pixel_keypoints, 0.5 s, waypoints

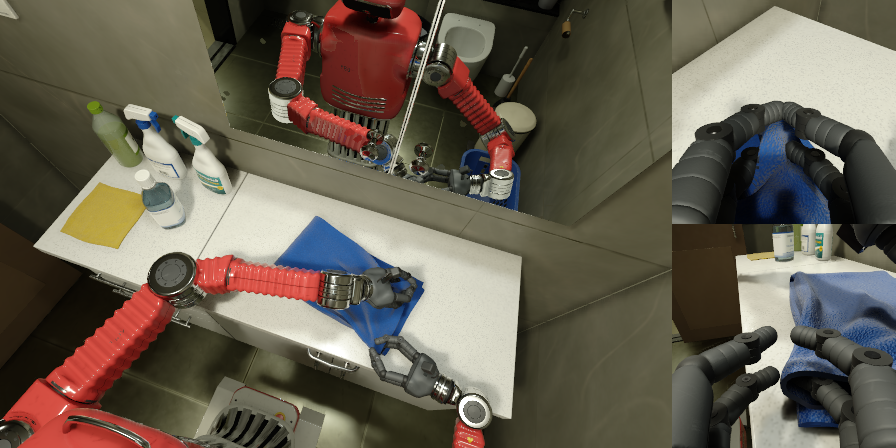R 99 305 832, -84 -38 39, 54 -70 47, 9, tips 18 -12 146, 18 13 146, -18 12 146, -18 -12 146. L 180 161 871, 77 10 63, 26 85 -46, 0, tips 19 4 147, 18 -6 148, -18 -8 148, -18 8 148. Camera 922, 5 -49 -87

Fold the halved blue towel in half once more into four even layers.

R585724502538688505542678499t500509501i500494501m500501501r500499501 L536594500t500475484i500540471m500540473r500461473
